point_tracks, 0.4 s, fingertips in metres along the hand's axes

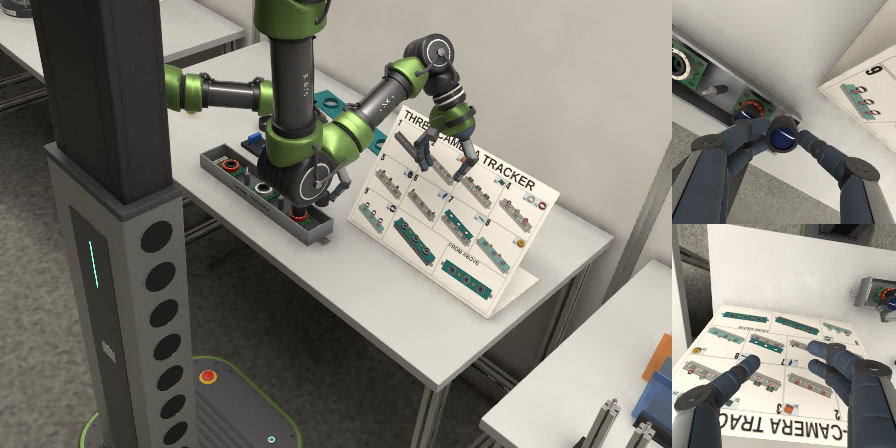R 214 -112 1507, -8 77 63, -84 -39 37, 51, tips 0 -35 145, 12 34 146, -12 34 147. L -30 -69 1692, -7 77 63, 96 22 -15, 28, tips 0 23 145, 12 -22 146, -12 -22 146. Base. Camera 1123, 8 -77 -63
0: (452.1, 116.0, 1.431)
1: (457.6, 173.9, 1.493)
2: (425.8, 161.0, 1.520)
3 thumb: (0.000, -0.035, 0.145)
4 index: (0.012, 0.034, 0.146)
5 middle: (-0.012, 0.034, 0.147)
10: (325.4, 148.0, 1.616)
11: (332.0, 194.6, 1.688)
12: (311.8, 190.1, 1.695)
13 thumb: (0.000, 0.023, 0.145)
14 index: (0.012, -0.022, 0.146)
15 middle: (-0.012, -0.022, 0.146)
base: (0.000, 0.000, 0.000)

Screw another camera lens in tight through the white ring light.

0: (452.6, 116.1, 1.431)
1: (458.1, 174.1, 1.494)
2: (426.2, 161.0, 1.521)
10: (325.9, 148.0, 1.616)
11: (329.4, 193.8, 1.690)
12: (315.3, 190.7, 1.695)
13 thumb: (0.000, 0.013, 0.142)
14 index: (0.012, -0.013, 0.144)
15 middle: (-0.012, -0.013, 0.144)
base: (-0.017, 0.106, 0.001)
